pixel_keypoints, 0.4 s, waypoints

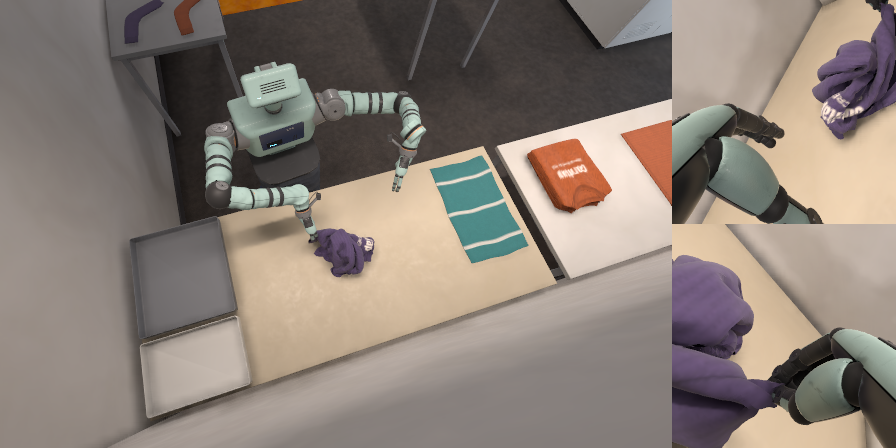R -97 42 1335, 0 40 92, 32 87 -38, 0, tips 11 43 101, 20 47 105, 5 45 104. L 242 -182 1289, -5 37 93, 17 -91 37, 81, tips 13 10 103, 18 -89 104, 3 -90 105. Base. Camera 1430, 3 -34 -94

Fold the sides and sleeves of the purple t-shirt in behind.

R472483437474502439477509437t505522486i496478488m499492496 L566403498560415498556445495 B500500500
